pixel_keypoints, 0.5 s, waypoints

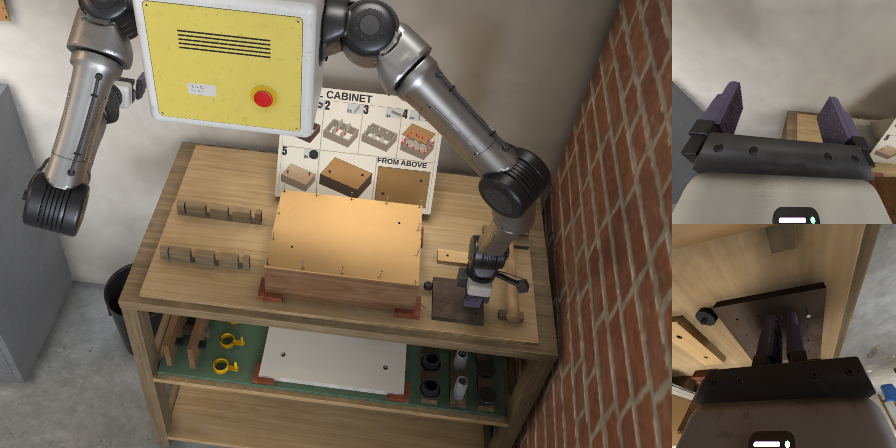R 327 181 1737, -6 69 73, -11 72 -69, 9. L -505 -343 1698, 5 -56 83, 99 16 4, 94. Base. Camera 1416, 5 -69 -73

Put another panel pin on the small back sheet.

R643566503633609501633618505 L269312500 B500500500
